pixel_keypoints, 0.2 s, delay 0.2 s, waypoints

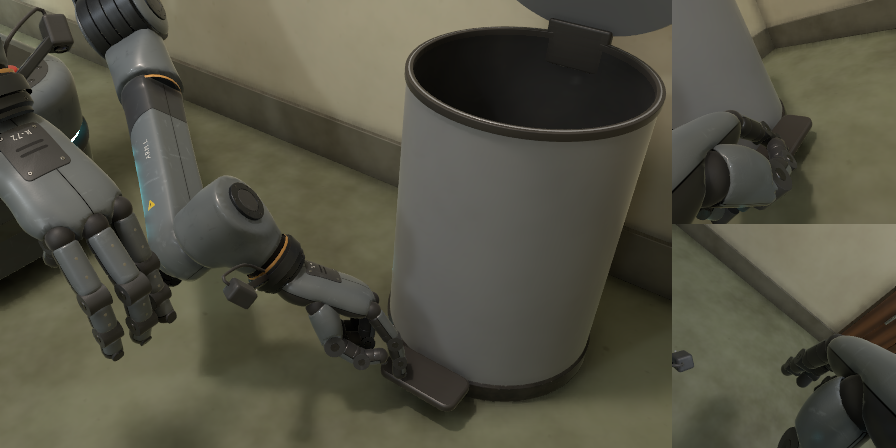R -181 45 531, -1 80 59, 79 37 -49, 96, tips 17 -13 122, 29 106 123, 6 107 125, -18 107 121. L 17 161 763, 13 92 36, -98 18 -12, 0, tips 36 -77 94, 28 -98 124, 6 -40 64, -13 -38 59. Camera 630, 1 -80 -59

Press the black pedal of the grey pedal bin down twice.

R230384501 L443453486450610487468605487t500500500i501488497m500500501r500500500
